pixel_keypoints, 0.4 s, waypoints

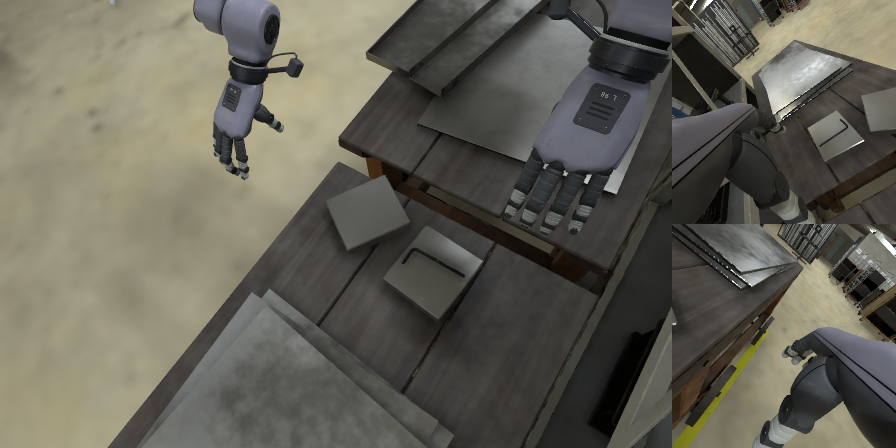R -145 -143 794, 18 44 88, -59 76 -26, 96, tips 15 -12 123, 26 105 124, 5 106 125, -16 106 122, -40 102 103. L 250 -56 502, 18 44 88, 59 -77 26, 96, tips 15 12 123, 26 -105 124, 5 -106 125, -16 -106 122, -40 -102 103. Base. Camera 1390, -18 -44 -88

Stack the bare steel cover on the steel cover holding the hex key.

R416368597453391583419452586 L737329502726379501683484502
